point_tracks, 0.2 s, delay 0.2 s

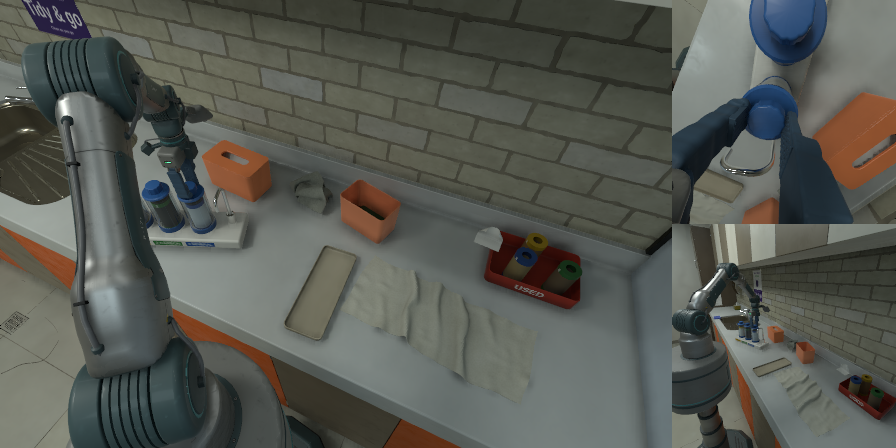R -409 -118 1011, -1 64 77, 9 -76 64, 41. Base. Camera 901, 1 -65 -76
0: (176.6, 147.5, 0.919)
1: (186.8, 189.0, 0.991)
2: (194.3, 174.3, 1.030)
base: (0.000, 0.000, 0.000)

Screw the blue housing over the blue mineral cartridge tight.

0: (176.4, 147.5, 0.920)
1: (185.2, 191.0, 0.987)
2: (195.2, 173.0, 1.036)
